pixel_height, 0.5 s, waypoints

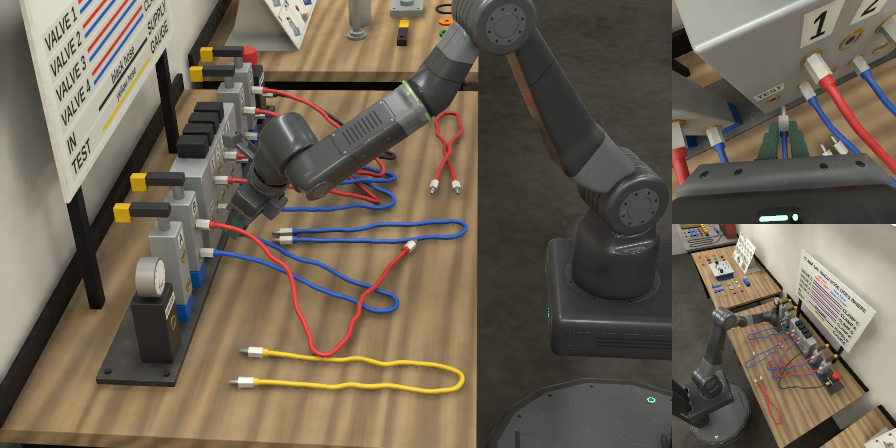R -213 961 1483, -46 85 25, 48 0 88, 15. Base. Camera 1025, -3 54 84, 100 5 0

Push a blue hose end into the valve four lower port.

R244192132503488507485 B500500500
